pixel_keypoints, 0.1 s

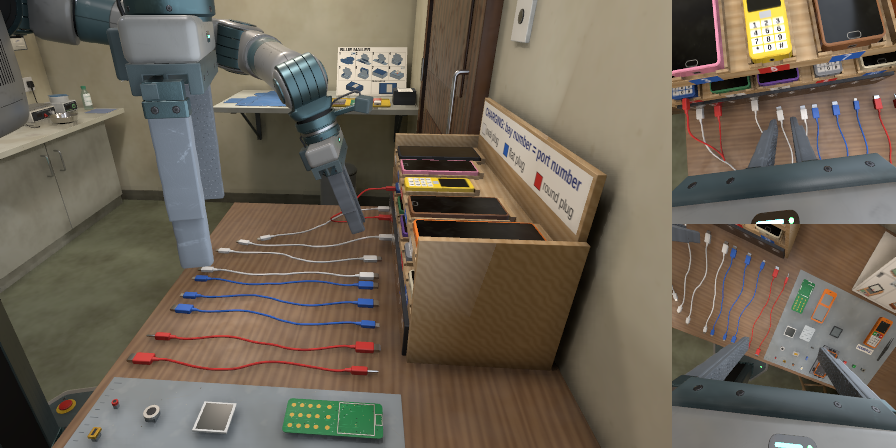R -123 -9 382, 0 89 45, 18 44 -88, 128. L 38 -4 737, 36 84 40, -8 45 -89, 24. Camera 416, 0 -89 -45

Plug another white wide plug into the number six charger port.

R347284501376442501359543501 L498446477524542476524524478
